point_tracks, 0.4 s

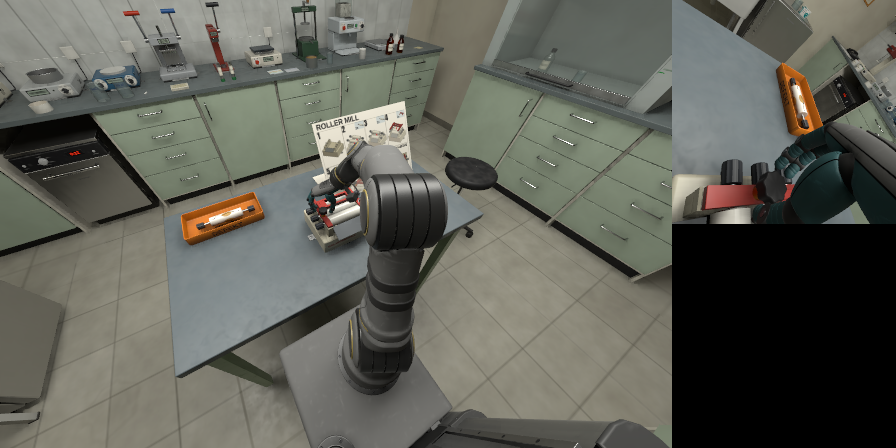R -41 -46 696, 1 64 76, -98 -15 13, 38, tips 13 14 105, 18 64 106, 3 65 106. Base. Head -29 50. Camera 642, 0 -65 -76
0: (319.6, 177.1, 0.604)
1: (330.9, 209.4, 0.692)
2: (312.8, 206.8, 0.700)
3: (0.013, 0.014, 0.105)
4: (0.018, 0.064, 0.106)
5: (0.003, 0.065, 0.106)
base: (0.000, 0.000, 0.000)
head: (-0.511, 0.869)

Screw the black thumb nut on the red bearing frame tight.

0: (320.0, 177.1, 0.605)
1: (328.9, 203.4, 0.709)
2: (315.4, 212.9, 0.683)
base: (0.000, 0.000, 0.001)
head: (-0.510, 0.868)
